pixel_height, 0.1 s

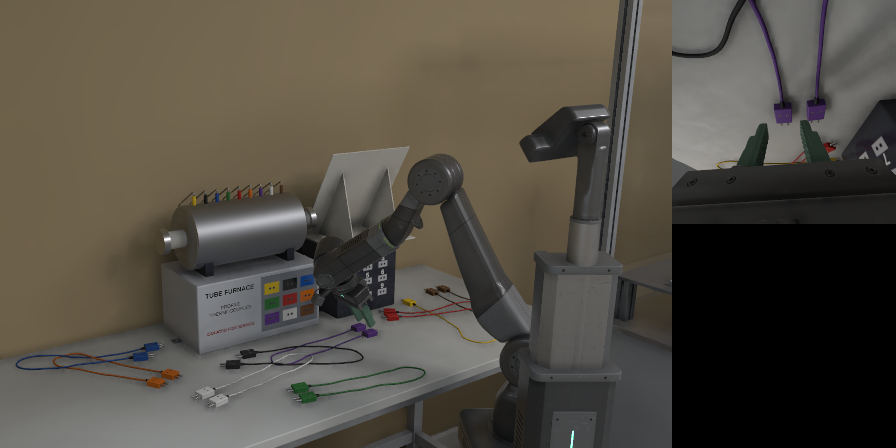R 85 730 1803, 41 87 29, -58 0 81, 39. Base. Camera 781, 0 25 97, 100 -1 0

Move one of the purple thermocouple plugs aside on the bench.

R365325031500500500500 B500500500
